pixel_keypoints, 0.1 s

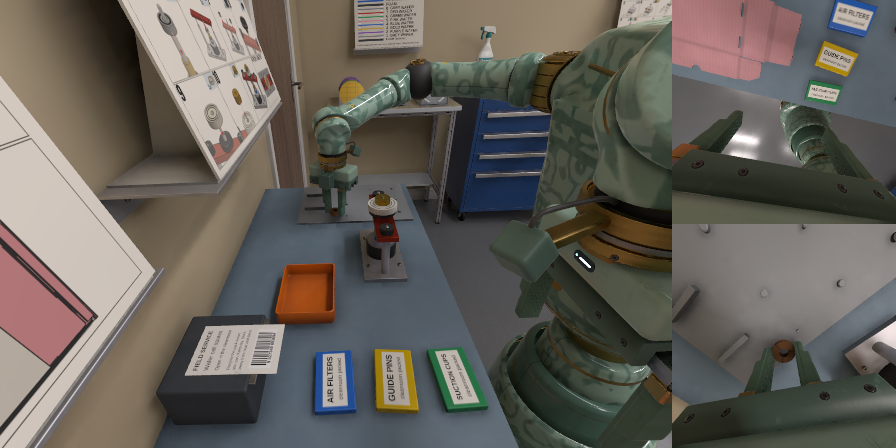R -3 -38 826, 4 85 53, 88 23 -43, 28. L 194 114 268, 5 85 53, -1 -53 85, 110. Base. Camera 434, -4 -85 -53

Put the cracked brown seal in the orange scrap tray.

R494405460489471460503475466 L790526500 B500500500
